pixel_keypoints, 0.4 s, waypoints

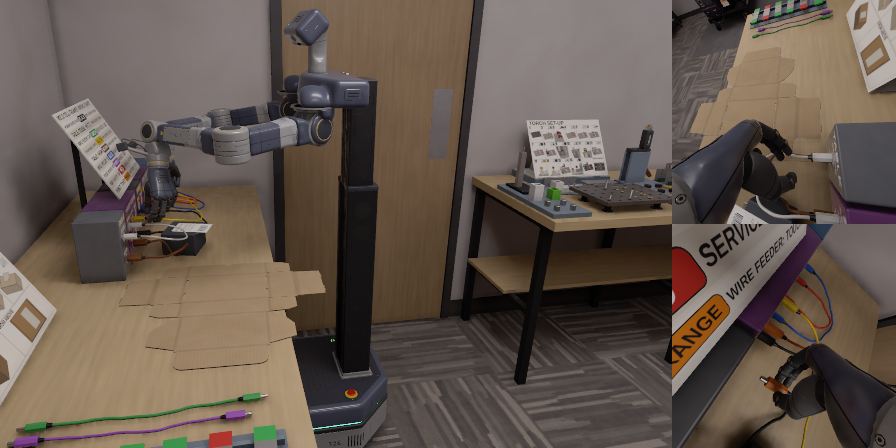R -615 -96 1785, 5 100 -8, -15 9 98, 10, tips 15 34 124, 23 59 125, 6 60 125, -10 43 56, -22 41 51. L -540 -28 1448, -39 81 43, -60 -58 55, 24, tips 15 -27 124, 23 -66 126, 6 -66 125, -10 -40 66, -22 -39 60. Base. Camera 667, 2 -94 -35

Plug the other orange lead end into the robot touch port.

R322410497322459501323460495t502520493i498490496m500491496r500500500l501499501 L324432500313479498318490502t500500500i500500500m501499500r500500500l501500500 B500500500
